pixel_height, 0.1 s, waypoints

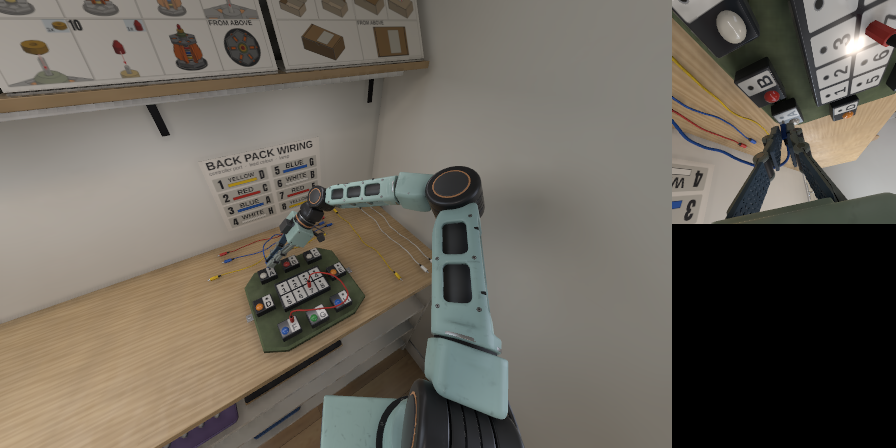R -215 595 479, -63 75 -20, 33 2 -94, 11. Head 2 42. Camera 683, 0 67 74, 100 0 0

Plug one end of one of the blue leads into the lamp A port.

R272260084500500500489 E500495
